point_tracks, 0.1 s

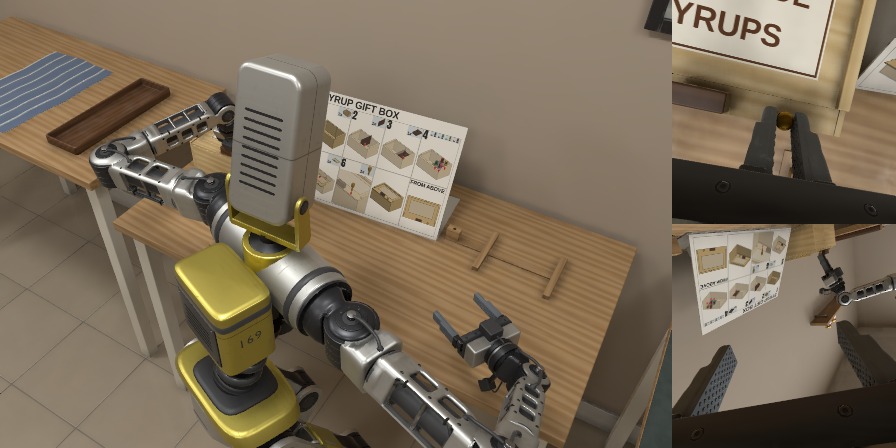R 249 172 1284, -47 -57 68, -88 32 -35, 90. L -235 -183 1713, 19 46 86, 86 34 -38, 15. Base. Camera 1150, 0 -74 -67
0: (495.9, 349.3, 1.203)
1: (479.8, 298.0, 1.303)
2: (435.4, 317.7, 1.265)
10: (233.1, 129.1, 1.609)
11: (253.1, 157.3, 1.707)
12: (242.7, 153.4, 1.720)
base: (0.000, 0.000, 0.000)

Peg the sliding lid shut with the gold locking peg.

0: (495.9, 349.4, 1.203)
1: (479.9, 298.1, 1.303)
2: (435.5, 317.8, 1.265)
10: (233.2, 131.0, 1.612)
11: (251.0, 158.4, 1.712)
12: (245.0, 156.2, 1.720)
